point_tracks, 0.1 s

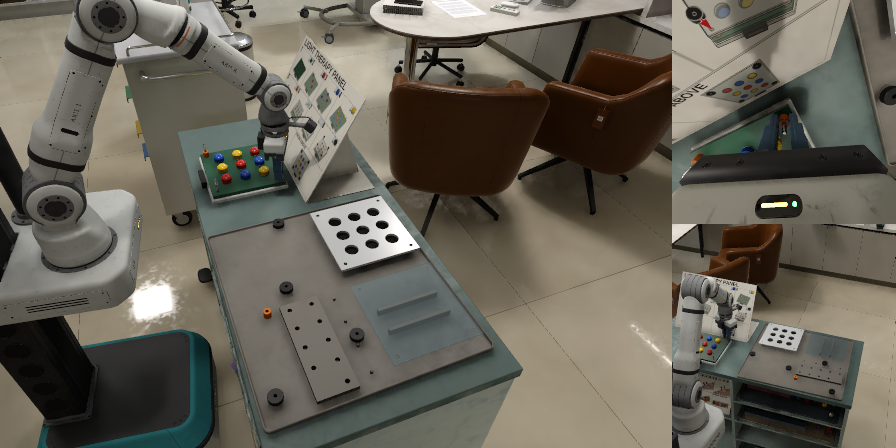R -148 -134 1254, -2 75 66, -3 66 -75, 15. Base. Camera 781, 1 -75 -66
0: (274.9, 131.0, 1.174)
1: (278.7, 167.6, 1.267)
2: (277.1, 175.4, 1.240)
base: (0.000, 0.000, 0.000)

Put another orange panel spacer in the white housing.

0: (275.3, 132.3, 1.176)
1: (278.8, 170.3, 1.263)
2: (277.9, 174.8, 1.248)
